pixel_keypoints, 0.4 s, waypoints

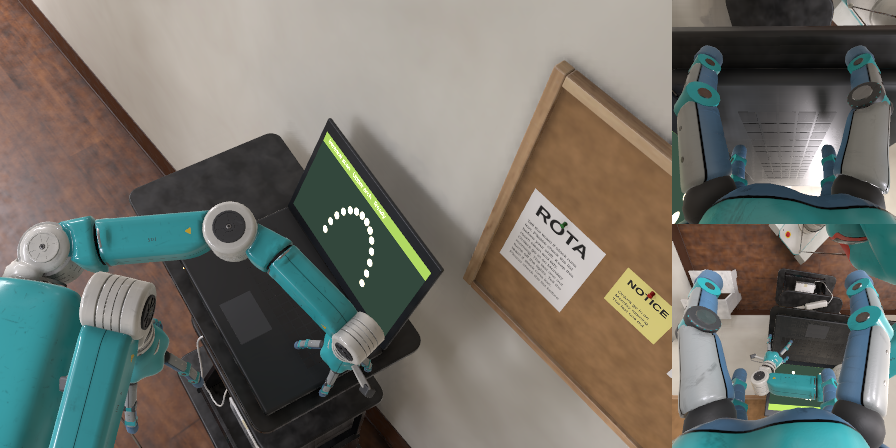R -263 208 1056, -7 54 84, 10 -84 54, 126, tips 0 -73 123, 72 0 123, 0 72 123, -72 0 123. L -5 262 1515, -20 31 93, -27 89 -36, 126, tips 0 73 123, 73 0 123, 0 -73 123, -73 0 123. Camera 2533, 7 -54 -84

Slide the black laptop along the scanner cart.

R296670500 L504672505
